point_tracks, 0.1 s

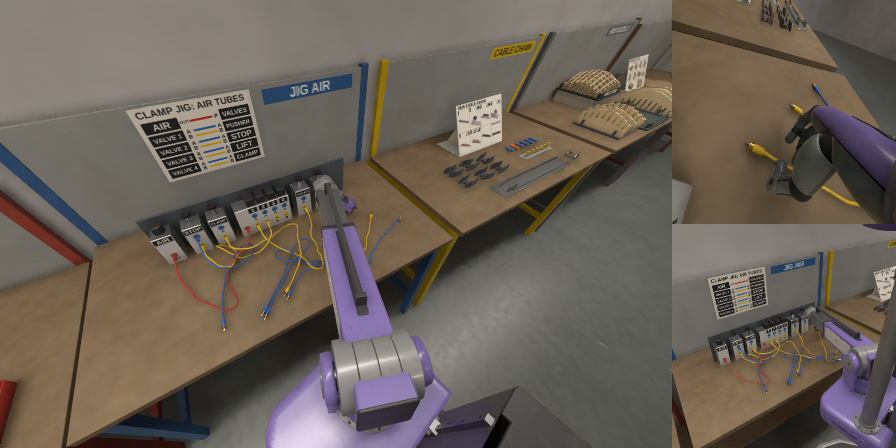R 39 -64 1148, -12 46 88, 99 7 10, 12, tips 17 26 104, 17 69 105, 7 36 87, -9 31 78, -18 32 71. Base. Camera 838, 0 -68 -73
0: (347.3, 195.2, 1.042)
1: (339.8, 209.2, 1.146)
2: (346.4, 209.7, 1.149)
3: (0.017, 0.026, 0.104)
4: (0.017, 0.069, 0.105)
5: (0.007, 0.036, 0.087)
6: (-0.009, 0.031, 0.078)
7: (-0.018, 0.032, 0.071)
base: (0.000, 0.000, 0.000)

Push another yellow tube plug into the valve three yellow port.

0: (347.3, 195.4, 1.043)
1: (339.9, 209.3, 1.147)
2: (346.5, 209.8, 1.150)
4: (0.017, 0.068, 0.106)
6: (-0.009, 0.031, 0.077)
7: (-0.018, 0.033, 0.071)
